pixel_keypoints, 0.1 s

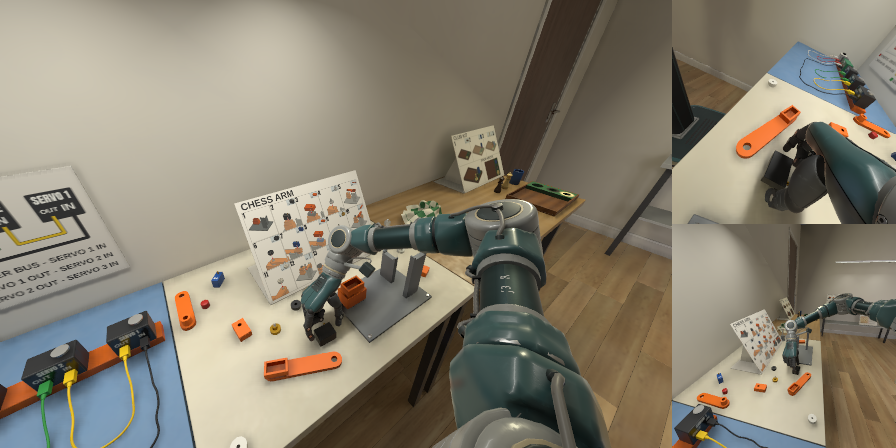R -27 258 627, 13 93 35, -84 29 -45, 40, tips 15 9 124, 15 84 126, 6 44 74, -10 40 66, -22 40 59. Base. Head -44 33. Camera 1369, 0 -84 -54

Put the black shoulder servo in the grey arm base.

R476588532497646499478661504t500500500i500500500m500500500r500500500l500500500 B500500500 E500500
